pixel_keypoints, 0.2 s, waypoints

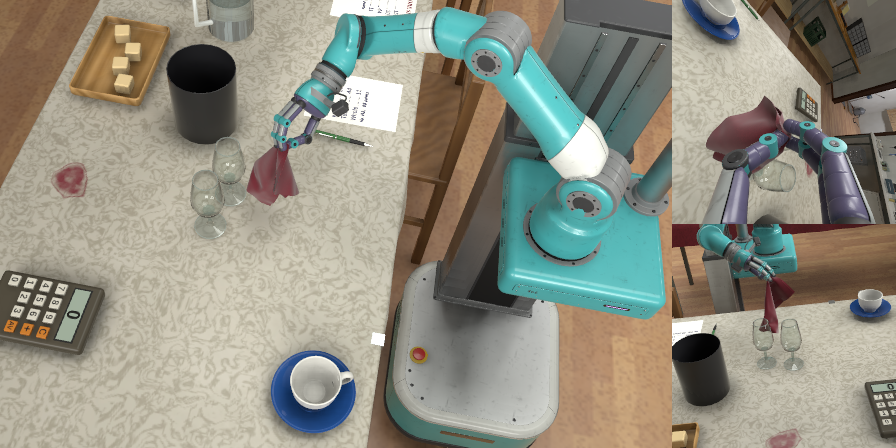R -91 -139 1283, -55 83 1, -60 -39 -70, 0, tips 0 -3 120, 10 6 122, -10 5 122. Camera 1249, 8 -54 -84

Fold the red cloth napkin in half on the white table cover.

R490290505458379506451372506t500511494i500489495m500489494
